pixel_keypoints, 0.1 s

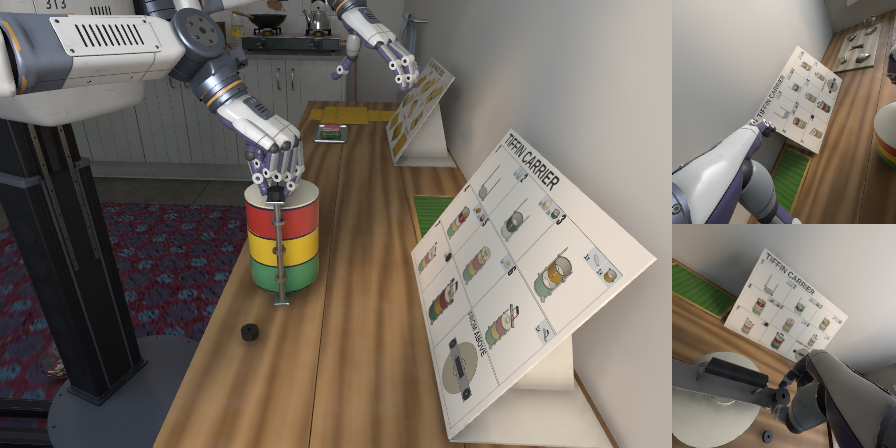R -89 -54 655, -1 88 47, 97 13 -22, 10, tips 14 29 124, 16 63 125, 7 45 63, -10 44 56, -22 42 51. L 61 -259 830, -1 88 47, -75 -32 58, 96, tips 15 35 108, 21 -128 108, 4 -128 109, -12 -129 106, -31 -124 85. Base. Camera 473, 1 -88 -47

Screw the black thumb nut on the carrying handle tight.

R437324500435443499448446502t510521493i502484494m500499501r500500500l500500500 L534191500t500500500m500500500r500500500l500500499
